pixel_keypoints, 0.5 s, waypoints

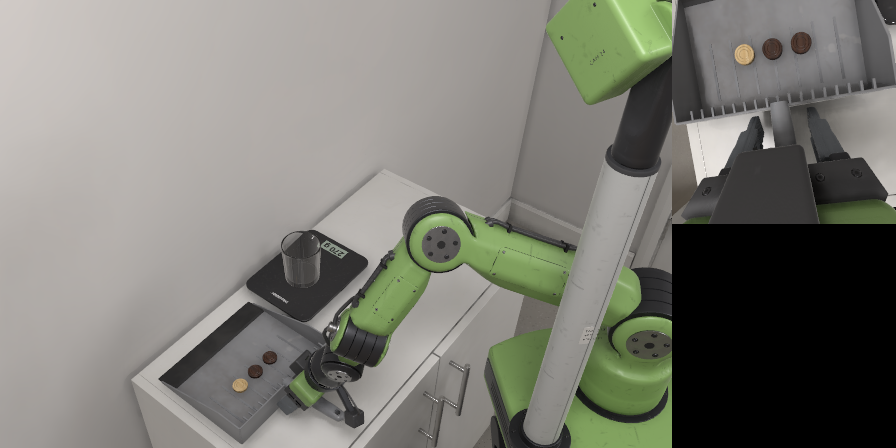R -66 298 1292, -36 45 82, 62 -53 57, 58. Camera 1128, 0 -74 -68

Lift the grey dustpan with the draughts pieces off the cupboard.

R482722508451761517466740499
